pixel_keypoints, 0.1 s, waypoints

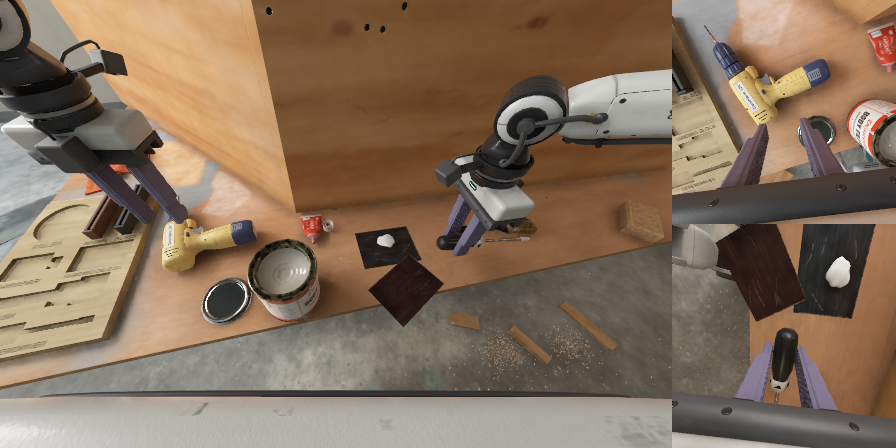R 245 36 458, 7 65 76, -12 -75 65, 32. L -295 -16 380, 0 62 78, 100 0 0, 46. Base. Head 0 52. Camera 1365, 0 -62 -78

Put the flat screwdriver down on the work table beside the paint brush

R651459559632525574629512527 L270393501 B500500500 E501498
